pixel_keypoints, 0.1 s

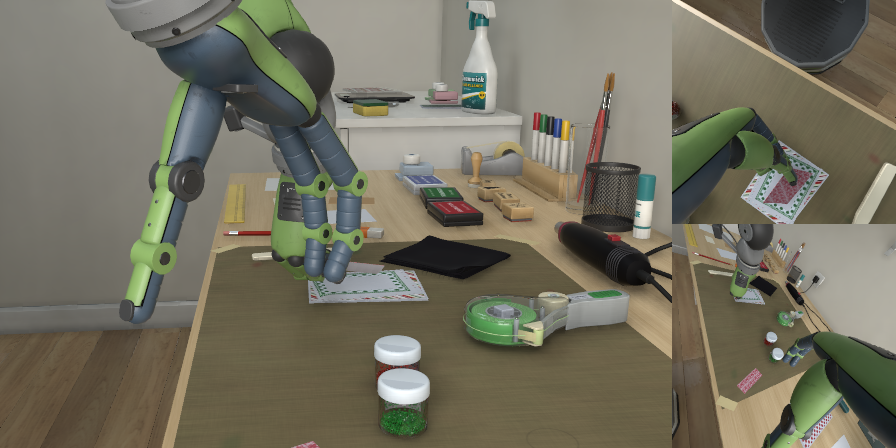R -54 31 424, -4 98 21, 68 -12 73, 118, tips 15 -28 141, 23 110 144, 6 111 144. L -16 44 872, 28 44 85, 23 -89 39, 0, tips 16 -31 146, 16 -45 145, 6 -36 68. Camera 303, 0 -97 -25

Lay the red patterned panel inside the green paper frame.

R409264500i500500500m500500500 L470482496496538500493561500t499489499i501511495m500500498
